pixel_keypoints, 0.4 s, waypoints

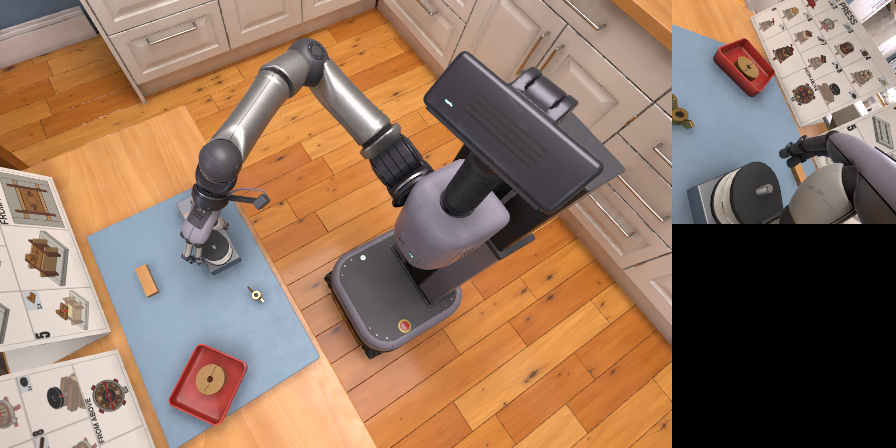R -253 38 762, -9 37 93, -55 75 -35, 74, tips 13 -4 105, 20 83 106, 6 83 106, -8 34 55. Base. Camera 1640, 6 -38 -92

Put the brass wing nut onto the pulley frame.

R379526437404536441380576452t500515500i500485500m500487500r500500501 B500500500
